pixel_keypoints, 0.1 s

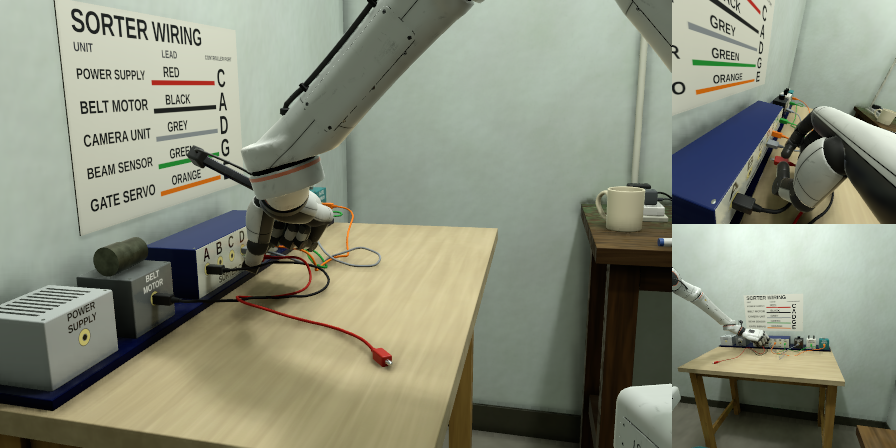R -121 57 1014, -32 78 55, 32 -46 83, 0, tips 24 51 154, 26 80 157, 10 65 89, -14 61 79, -32 59 72. Base. Camera 303, -3 -98 -20

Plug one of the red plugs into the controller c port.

R435463499413557501419547501t502511495i502488493m500500500r500500499l501500500 B500500500
